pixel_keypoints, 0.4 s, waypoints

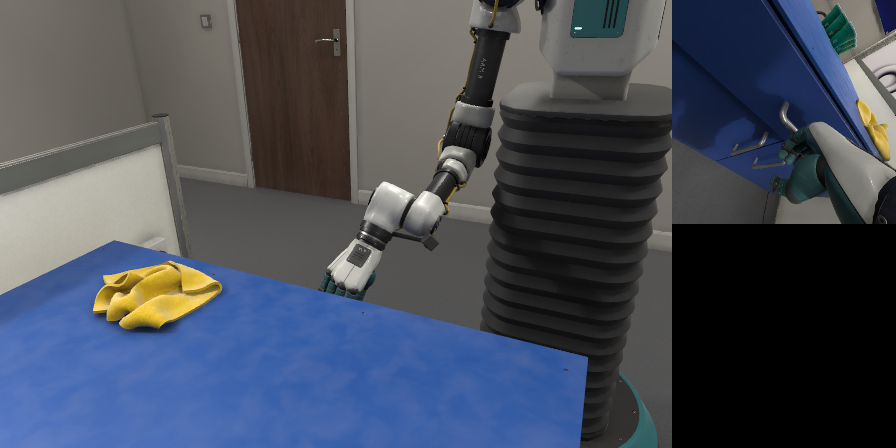R 25 170 954, -18 85 50, -54 35 -77, 25, tips 15 27 125, 21 67 125, 4 66 125, -12 67 122, -27 69 109. Camera 578, -4 -92 -40

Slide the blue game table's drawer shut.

R520560489516625493502644488t500500500i500500500m500502500l500500500
